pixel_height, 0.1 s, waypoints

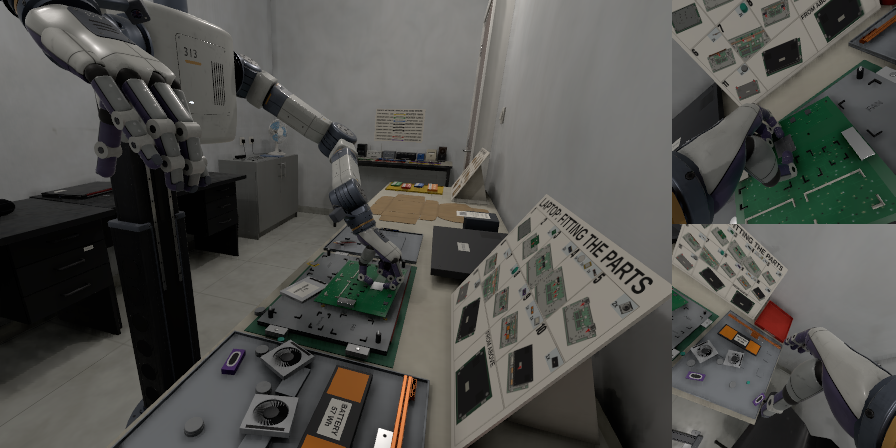R -182 50 319, 0 100 0, 94 0 -34, 96, tips 15 -12 123, 21 106 124, 4 106 125, -13 107 122, -28 104 102. L 108 364 674, -7 99 -9, -91 -3 41, 13, tips 18 -27 108, 17 -64 109, 6 -45 63, -10 -43 56, -22 -42 51. Base. Camera 380, 1 30 95, 100 -3 0

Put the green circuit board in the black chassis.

R147169331 L377289011503500499487t501484491i503515493m500500500r500500500l501501501 B500500500
